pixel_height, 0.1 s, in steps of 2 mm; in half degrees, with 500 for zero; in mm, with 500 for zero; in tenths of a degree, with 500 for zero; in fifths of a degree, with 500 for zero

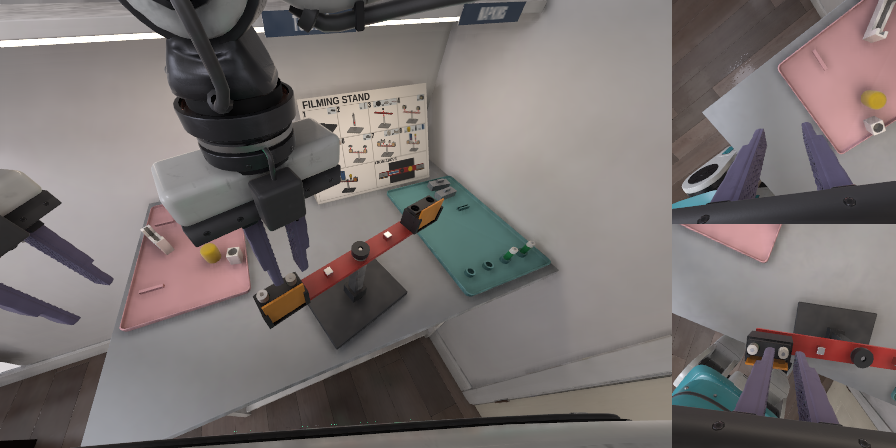R -62 249 152, 0 100 1, 81 0 58, 25. L -352 297 133, 0 100 0, 14 0 99, 45. Base. Head -3 48. Camera 1354, 0 74 67, 100 0 0

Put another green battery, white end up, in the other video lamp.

R295261555500500500500 L081295528 B500500500
